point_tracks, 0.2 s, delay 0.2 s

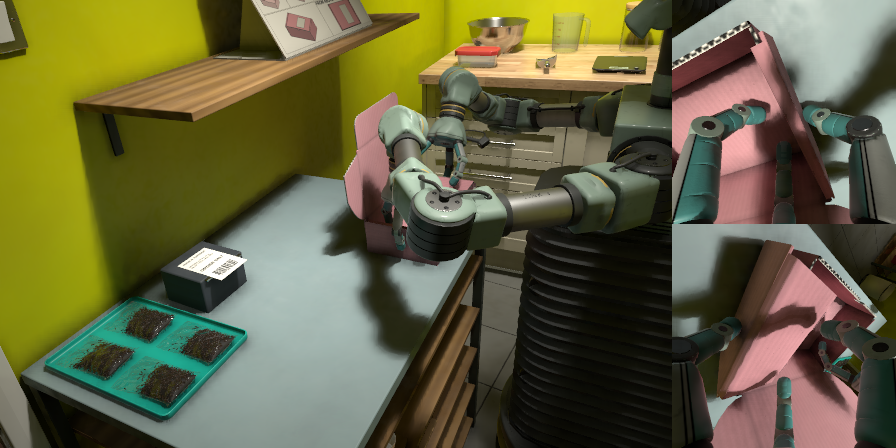R 243 -104 1257, -22 97 -6, -44 -16 -89, 87, tips 0 -56 147, 43 25 146, -43 25 147. L 147 26 1124, 8 88 47, -38 47 -80, 44, tips 0 30 147, 25 -15 146, -26 -15 146. Base. Camera 1413, -8 -88 -48
0: (447.4, 130.8, 1.264)
1: (442.9, 184.4, 1.304)
2: (430.9, 174.0, 1.209)
3: (0.000, -0.056, 0.147)
4: (0.043, 0.025, 0.146)
5: (-0.043, 0.025, 0.147)
10: (403.2, 183.9, 1.067)
11: (400.0, 242.8, 1.098)
12: (408.2, 228.3, 1.149)
13: (0.000, 0.030, 0.147)
14: (0.025, -0.015, 0.146)
15: (-0.026, -0.015, 0.146)
base: (0.000, 0.000, 0.000)

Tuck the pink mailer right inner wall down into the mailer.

0: (442.5, 139.7, 1.243)
1: (440.0, 190.1, 1.291)
2: (430.8, 190.6, 1.228)
3: (0.000, -0.039, 0.146)
4: (0.026, 0.015, 0.144)
5: (-0.025, 0.015, 0.144)
10: (403.1, 184.1, 1.067)
11: (400.0, 242.9, 1.099)
12: (408.1, 228.5, 1.149)
13: (0.000, 0.028, 0.146)
14: (0.026, -0.015, 0.146)
